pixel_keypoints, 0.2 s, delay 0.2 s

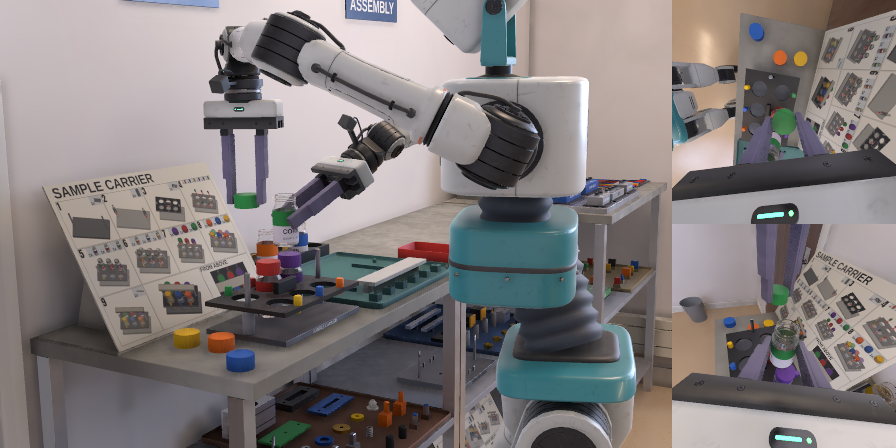R -89 -10 1613, -72 59 -38, -55 -14 82, 46. L -155 -47 1532, 2 99 17, -98 -2 21, 42. Base. Camera 446, -2 -99 -17

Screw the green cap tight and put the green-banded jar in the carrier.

R497434500459493503444487498 L440328535428428532456428537 B500500500
